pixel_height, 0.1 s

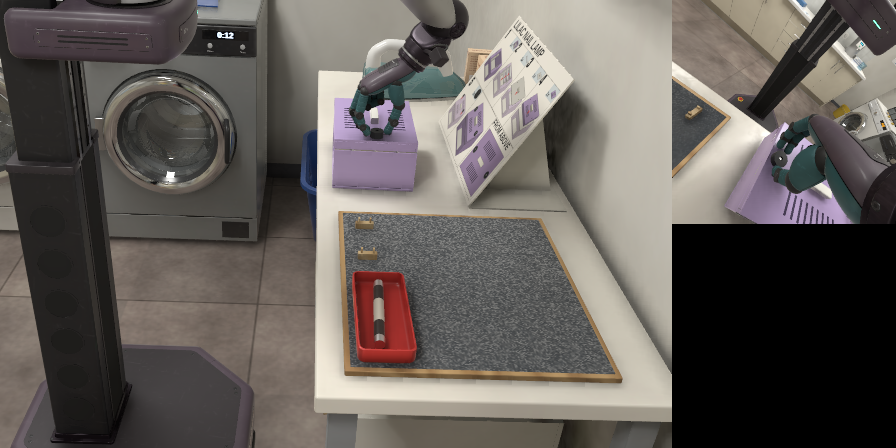R 106 557 1327, 1 100 0, -100 1 -5, 25, tips 14 26 124, 23 67 124, 6 66 124, -10 43 55, -22 42 51. Base. Camera 685, 3 50 86, 100 -5 0

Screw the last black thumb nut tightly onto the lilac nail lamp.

R376125133500445500515t501493500i500506501m500508501r500498505l500498504 B500500500
